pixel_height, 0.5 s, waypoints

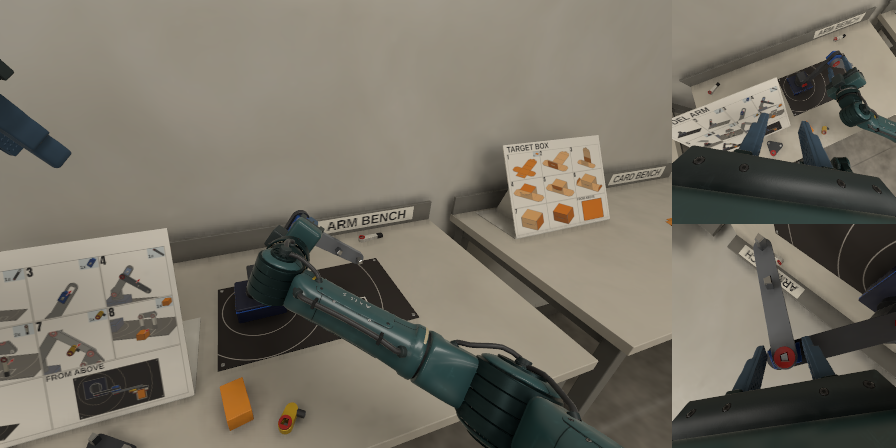R -64 325 521, 8 28 96, -59 79 -18, 49. L -289 83 291, 5 82 57, 95 13 -28, 43. Base. Head 0 30. Camera 545, 0 50 87, 100 0 0

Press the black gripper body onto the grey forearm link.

R303239223499500500540 L029146461500499500500 B500500500
